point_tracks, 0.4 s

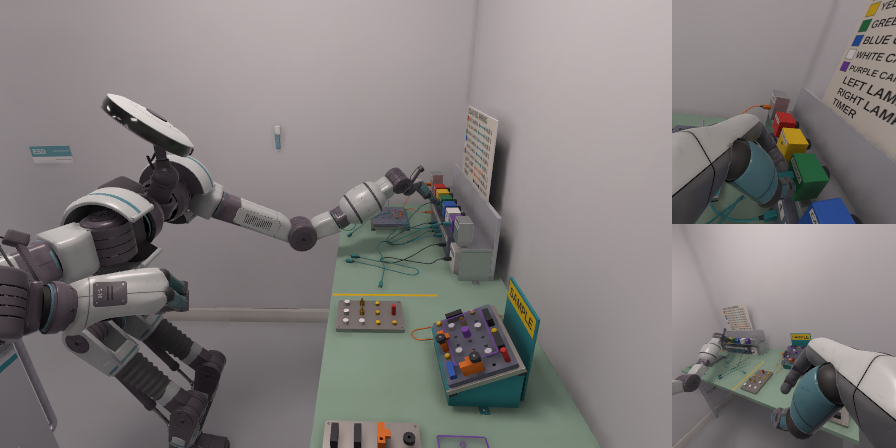R -289 134 671, 2 37 93, 98 -20 6, 13, tips 22 34 153, 23 81 155, 8 54 93. L 437 -103 1751, 76 60 22, -5 40 -91, 3, tips 24 -43 153, 24 -76 155, 9 -56 79. Base. Camera 786, -4 -92 -40
0: (128.2, 286.1, 0.560)
1: (154.5, 303.9, 0.670)
2: (174.0, 299.7, 0.672)
3: (0.022, 0.034, 0.153)
4: (0.023, 0.081, 0.155)
5: (0.008, 0.054, 0.093)
10: (414.3, 182.7, 1.725)
11: (434.3, 200.6, 1.741)
12: (433.4, 198.8, 1.762)
13: (0.024, -0.043, 0.153)
14: (0.024, -0.076, 0.155)
15: (0.009, -0.056, 0.079)
base: (0.000, 0.000, 0.000)

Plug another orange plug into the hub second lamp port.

0: (128.2, 286.2, 0.560)
1: (154.4, 304.1, 0.670)
2: (174.0, 299.8, 0.672)
10: (414.3, 182.7, 1.724)
11: (434.5, 200.9, 1.738)
12: (433.3, 198.6, 1.764)
13: (0.021, -0.037, 0.153)
14: (0.023, -0.078, 0.155)
15: (0.009, -0.054, 0.086)
